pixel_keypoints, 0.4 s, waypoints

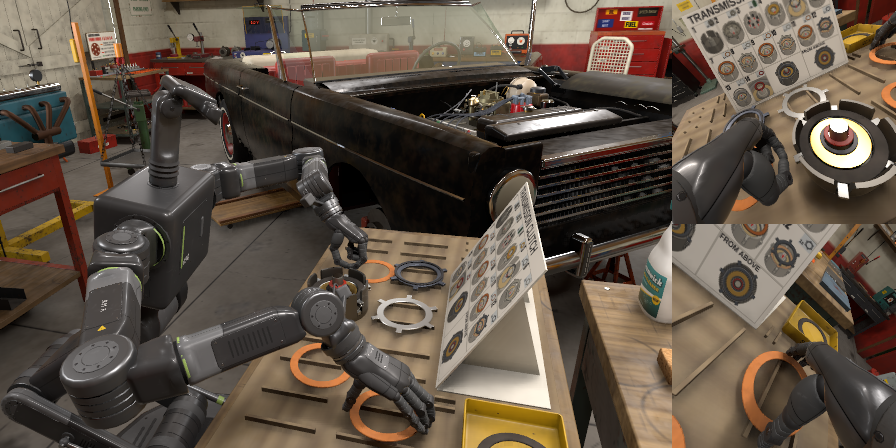R 84 310 812, 4 92 40, 98 5 -21, 96, tips 15 -19 120, 22 113 121, 4 113 122, -13 109 120, -28 104 102. L 31 113 1195, -6 99 11, -96 -9 27, 0, tips 17 -40 106, 19 -50 107, 7 -44 68, -10 -41 60, -21 -41 55. Base. Camera 642, -3 -92 -40

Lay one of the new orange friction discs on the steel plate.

R550685504t500508503i500495502m500497501r500500500l500500500 L515495500t501498498i501502499m500500501r499501501l500500500 B500500500
